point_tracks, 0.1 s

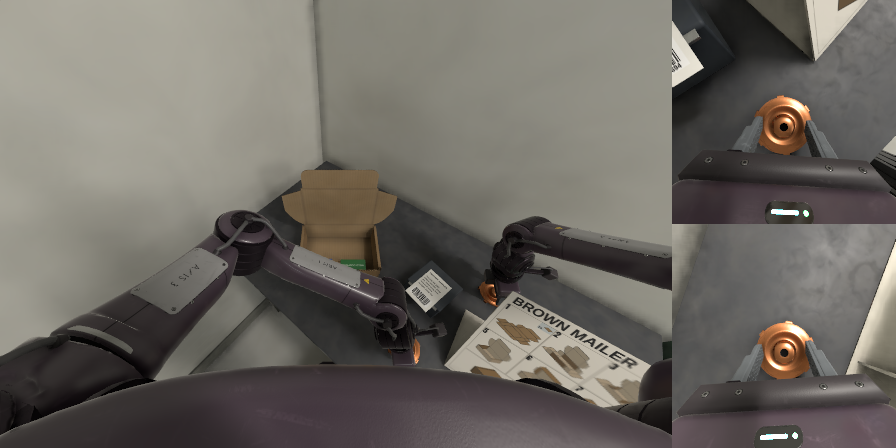R 506 211 699, 33 63 70, -23 78 -59, 60. L 188 333 608, 34 57 75, -2 80 -60, 60. Base. Head 0 53. Camera 712, 0 -60 -80
0: (504.5, 272.3, 0.615)
1: (494.5, 278.7, 0.723)
2: (499.6, 303.2, 0.676)
10: (398.7, 337.0, 0.519)
11: (406.9, 362.8, 0.584)
12: (401.9, 329.5, 0.632)
base: (0.000, 0.000, 0.000)
head: (0.000, 0.921)

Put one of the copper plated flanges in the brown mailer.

0: (504.8, 272.3, 0.615)
1: (495.9, 284.5, 0.711)
2: (498.4, 296.8, 0.688)
10: (398.9, 337.0, 0.519)
11: (405.8, 354.0, 0.597)
12: (403.3, 337.4, 0.621)
